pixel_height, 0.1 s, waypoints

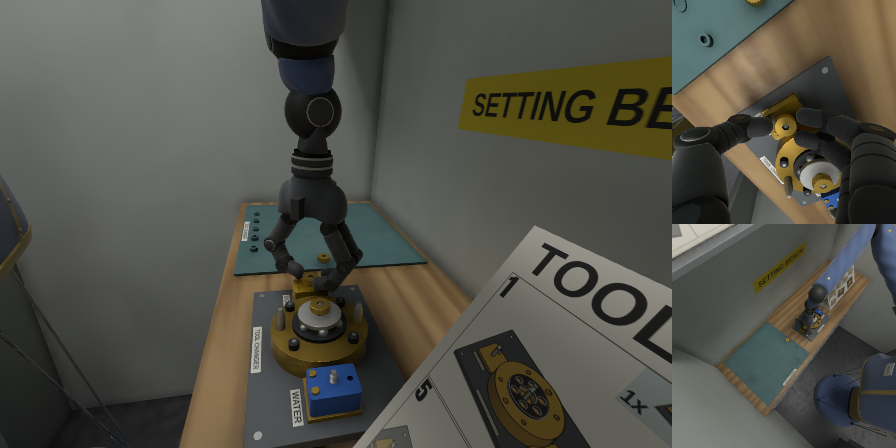R -30 273 437, 0 100 0, 92 0 -40, 26, tips 0 -25 158, 15 23 160, -15 24 161. Camera 328, 2 37 93, 100 -5 0

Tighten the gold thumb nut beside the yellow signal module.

R310278056500474500491t500505500i500495500m500494499
